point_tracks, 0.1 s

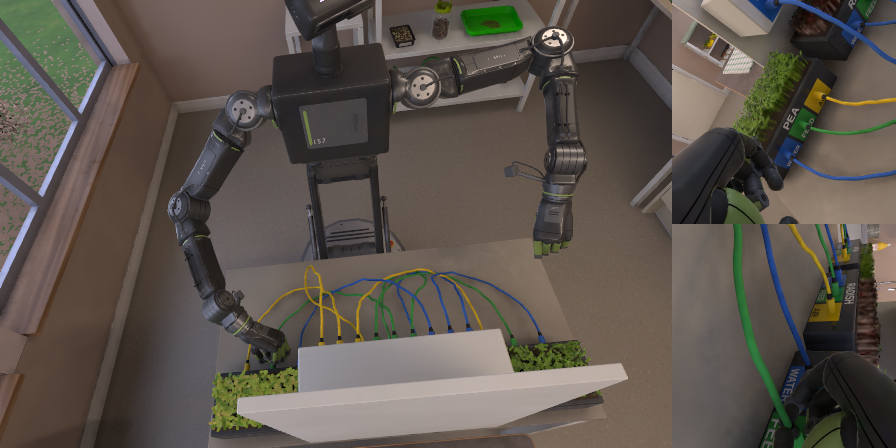R -161 372 986, 12 95 28, 99 -12 -4, 0, tips 19 38 104, 20 52 105, 7 45 63, -10 43 56, -22 41 51. L 500 55 919, 27 58 76, 36 -80 48, 12, tips 17 -28 107, 17 -67 108, 6 -43 74, -10 -40 66, -21 -39 59. Base. Camera 1035, -10 -55 -83
0: (266.3, 323.9, 0.952)
1: (270.4, 364.0, 0.986)
2: (277.9, 363.2, 0.985)
3: (0.019, 0.038, 0.104)
4: (0.020, 0.052, 0.105)
5: (0.007, 0.045, 0.063)
6: (-0.010, 0.043, 0.056)
7: (-0.022, 0.041, 0.051)
10: (545.7, 216.5, 0.827)
11: (538.6, 240.1, 0.926)
12: (537.3, 251.0, 0.911)
13: (0.017, -0.028, 0.107)
14: (0.017, -0.067, 0.108)
15: (0.006, -0.043, 0.074)
16: (-0.010, -0.040, 0.066)
17: (-0.021, -0.039, 0.059)
base: (0.000, 0.000, 0.000)

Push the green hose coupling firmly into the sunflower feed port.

0: (265.7, 323.5, 0.949)
1: (269.7, 363.9, 0.983)
2: (277.3, 363.1, 0.982)
3: (0.019, 0.040, 0.103)
4: (0.020, 0.053, 0.104)
5: (0.007, 0.044, 0.068)
6: (-0.010, 0.042, 0.060)
7: (-0.022, 0.040, 0.054)
10: (546.0, 217.4, 0.826)
11: (538.8, 240.9, 0.926)
12: (537.6, 251.8, 0.910)
13: (0.017, -0.027, 0.106)
14: (0.017, -0.066, 0.108)
base: (0.000, 0.000, 0.001)
